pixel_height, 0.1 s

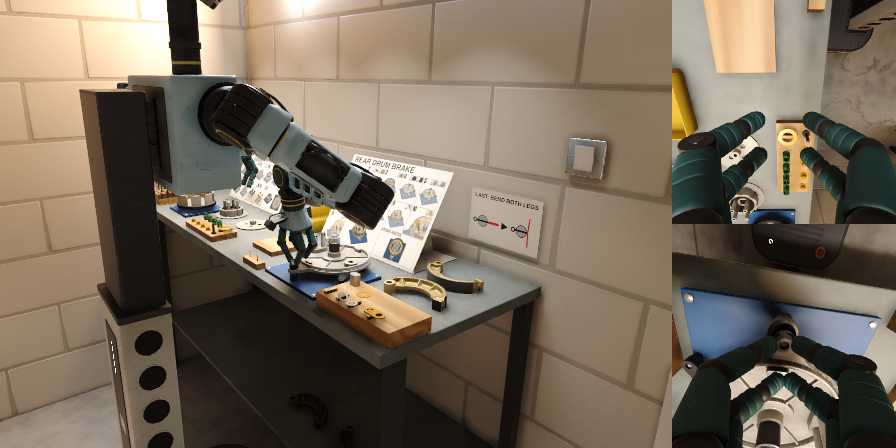R -96 455 1224, 7 99 8, -72 0 69, 10, tips 18 -12 131, 19 13 130, -19 6 129, -19 -7 129. L -299 327 1526, -1 100 0, -81 -1 -59, 32, tips 19 24 131, 19 -24 131, -19 -24 131, -19 23 131. Base. Camera 527, 0 29 96, 100 0 0

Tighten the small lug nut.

R299256072500577500490t500506498i500492497m500497499r500503499 L238182200500500500500t500501500i500500500m500499500r500501500 B500500500
